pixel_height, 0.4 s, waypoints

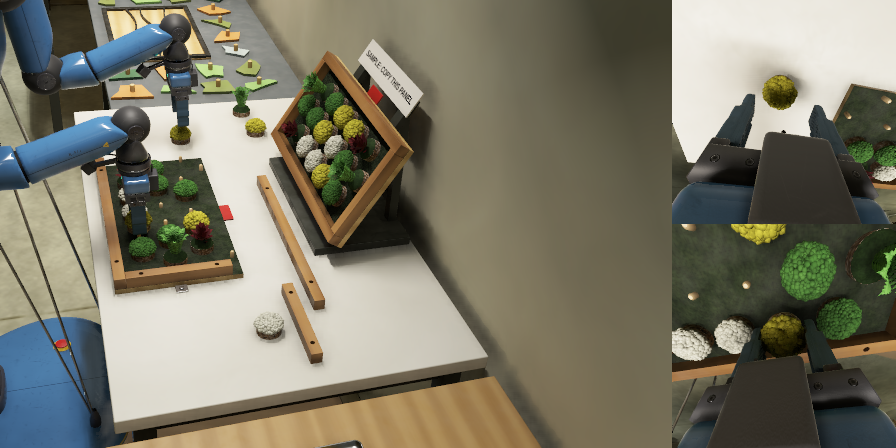R -341 975 1433, 0 100 0, 30 0 -95, 52. L -322 947 1883, 3 100 0, 31 -1 -95, 72. Base. Camera 1027, 4 55 83, 100 -8 0

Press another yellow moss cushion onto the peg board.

R137224042500500501488 L179115072500500504500 B500500500
